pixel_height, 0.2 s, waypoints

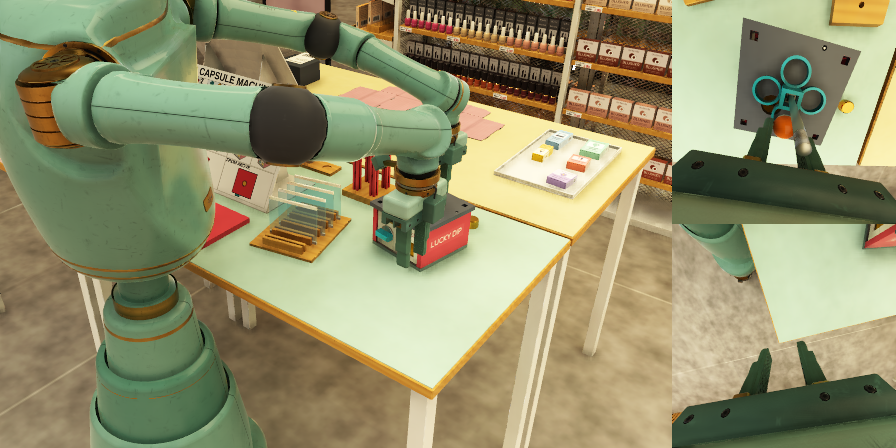R 121 608 912, 0 100 0, 65 0 76, 37. L 209 671 1243, 0 100 1, 77 0 64, 30. Base. Camera 831, 0 52 85, 100 0 0

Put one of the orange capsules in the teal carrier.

R410252223 L436191154500500500494 B500500500
